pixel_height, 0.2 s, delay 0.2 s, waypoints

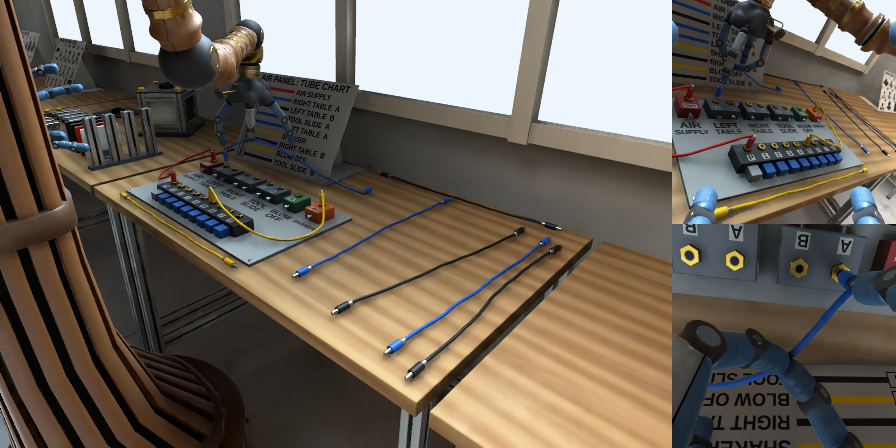R -247 385 1349, -5 100 -1, -12 0 99, 0, tips 0 -9 165, 80 0 179, 0 8 166, -116 0 177. L -664 261 1173, 98 -2 19, 5 -95 -32, 195, tips 0 110 179, 110 0 179, 0 -109 179, -109 0 179. Camera 505, 0 44 90, 100 0 0

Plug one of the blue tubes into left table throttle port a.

R251139117t500512490i500500500m500483486r499500500 L067110244t500501500i500500501m500500500r499500500
